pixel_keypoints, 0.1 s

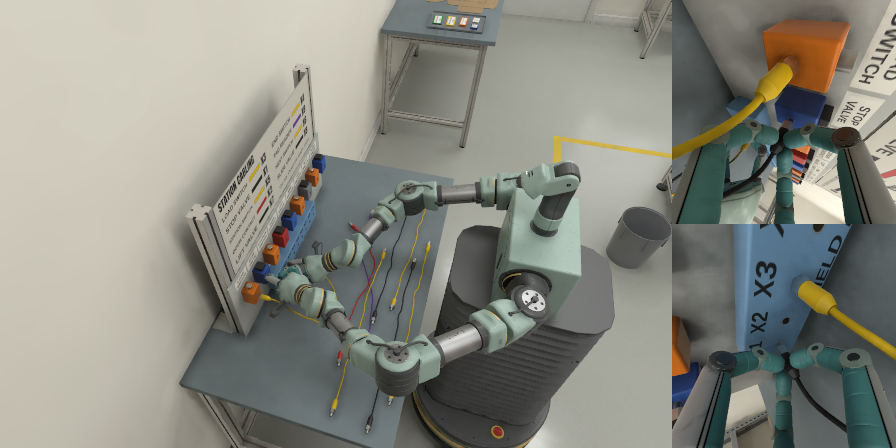R -155 183 1505, -83 39 39, 51 81 29, 10, tips 0 -8 132, 15 7 132, -13 7 132. L -180 161 1373, -59 -20 78, -72 -30 -63, 10, tips 0 8 132, 14 -7 132, -14 -7 132. Base. Camera 1299, -3 -66 -75

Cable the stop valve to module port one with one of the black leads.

R481562501450577502453584500t501501500i487497490m512497492 L459596500436577502441578498t500499500i487503490m512502492 B500500500
